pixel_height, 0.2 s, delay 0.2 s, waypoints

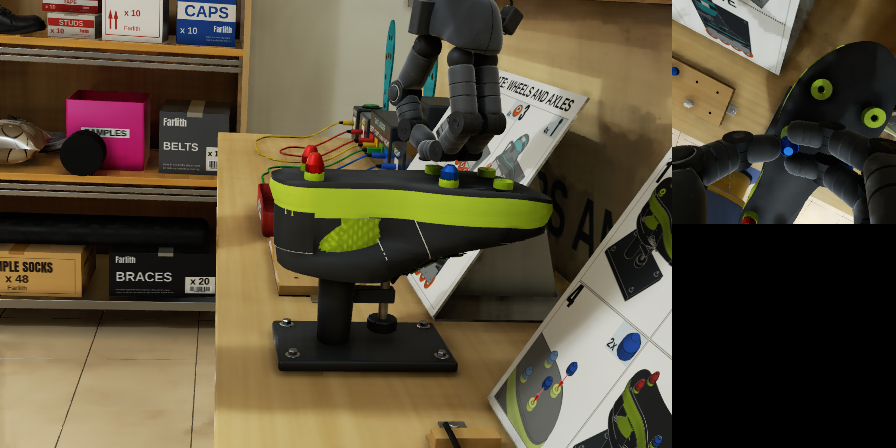R 109 156 883, -7 100 7, 51 9 -85, 3, tips 0 -14 158, 15 12 160, -15 12 160. Base. Camera 359, 2 26 97, 100 -7 0

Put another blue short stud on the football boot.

R430157200500500500497t500504498i500497498m500496499 B500500500
